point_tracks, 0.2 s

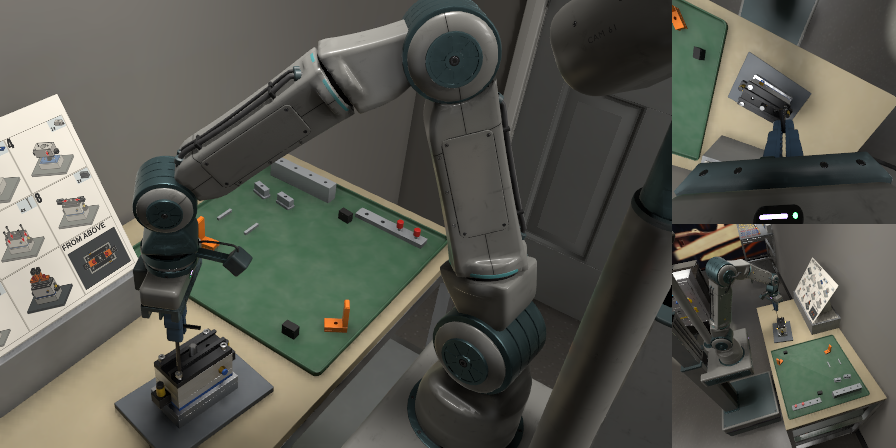R -213 141 959, -8 78 62, -11 61 -78, 4. Base. Camera 922, 8 -78 -62
0: (170.4, 261.0, 0.885)
1: (178.2, 321.6, 0.969)
2: (173.0, 334.8, 0.950)
base: (0.000, 0.000, 0.000)

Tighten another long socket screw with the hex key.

0: (170.2, 261.0, 0.885)
1: (177.7, 322.9, 0.967)
2: (173.3, 333.8, 0.951)
